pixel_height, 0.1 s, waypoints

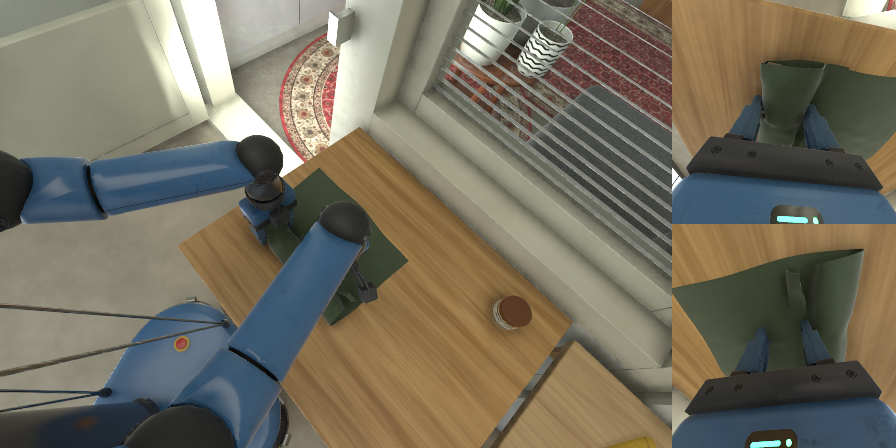R 68 657 219, 7 100 6, -76 9 -64, 45. L -69 661 304, 4 100 -6, 76 1 65, 57. Base. Camera 679, 9 90 43, 100 -9 0

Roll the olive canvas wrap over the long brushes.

R338266023500500501501 L273227018500499500499 B499500500
